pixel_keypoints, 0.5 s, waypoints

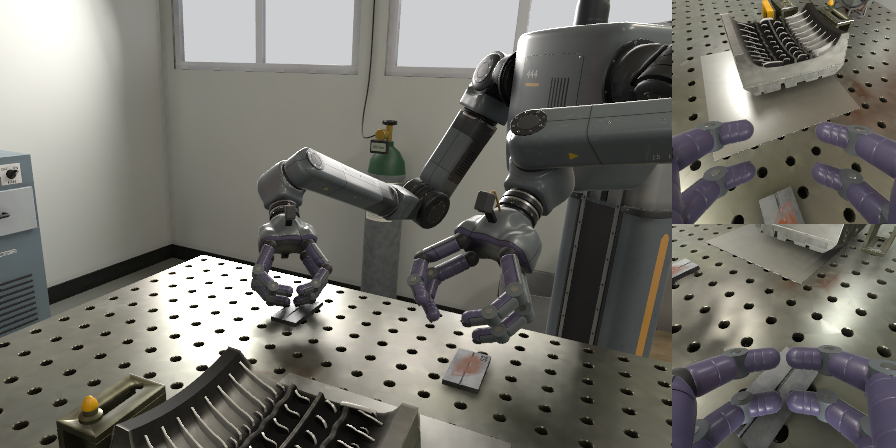R -74 139 883, 15 83 -54, -97 2 -23, 4, tips 22 -12 156, 22 12 156, -22 11 155, -22 -12 155. L 145 126 650, -59 75 -30, -66 -23 72, 56, tips 22 37 163, 22 -37 163, -22 -37 163, -22 37 163. Camera 402, 4 -96 -27

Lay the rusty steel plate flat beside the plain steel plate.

R451533501465618502450619501t500500500i500501501m500503502r500497503 L650551550598651533647676559t500500500i500500500m500500500r500500500
